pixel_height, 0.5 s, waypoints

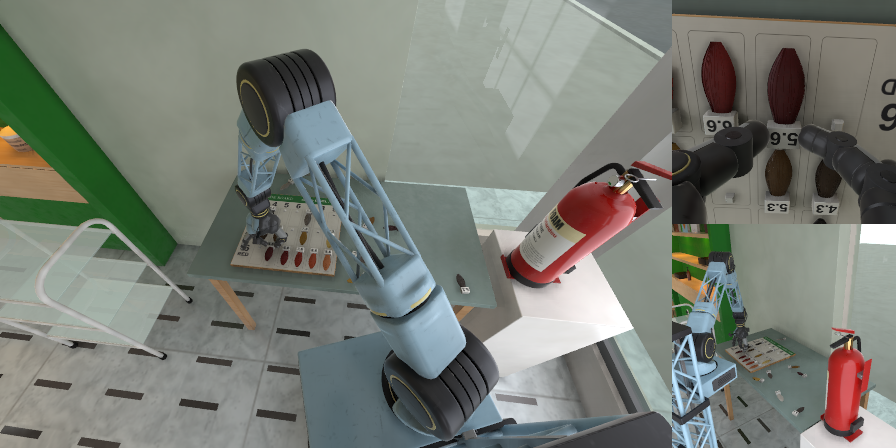R -253 858 593, 0 100 0, -99 0 12, 22, tips 0 -24 175, 30 99 175, 0 22 177, -30 95 176. Camera 916, 0 78 62, 100 0 0

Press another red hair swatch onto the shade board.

R271244043500501500486t500514495i500500500m500479492r500500500
